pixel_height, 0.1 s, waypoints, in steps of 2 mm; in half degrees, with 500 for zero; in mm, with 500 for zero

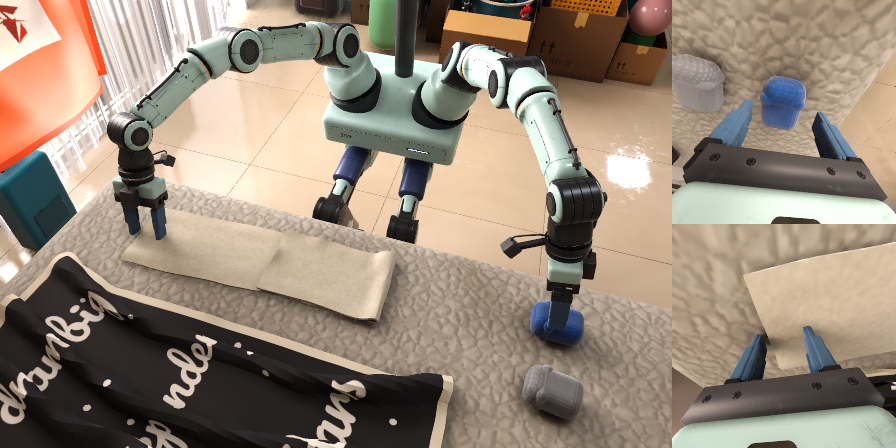R -406 803 753, -4 96 -26, 96 -4 -27, 53. L 396 746 524, 15 98 -14, 33 8 94, 85. Camera 1380, 0 72 69, 100 0 0

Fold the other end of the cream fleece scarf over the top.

R147230287501501500500 L557301318500500499500
